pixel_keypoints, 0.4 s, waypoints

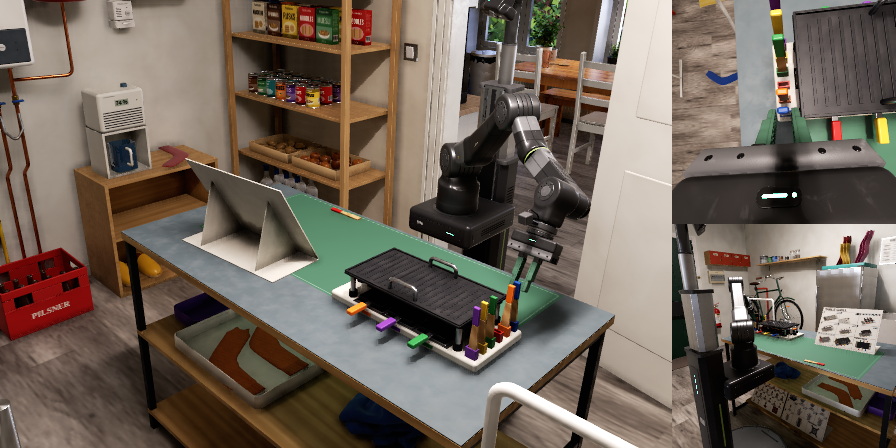R 429 142 1488, -37 93 2, -70 -29 65, 21. Base. Camera 875, 1 -92 -40

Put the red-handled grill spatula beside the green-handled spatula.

R700517500691594498673583501 B500500500
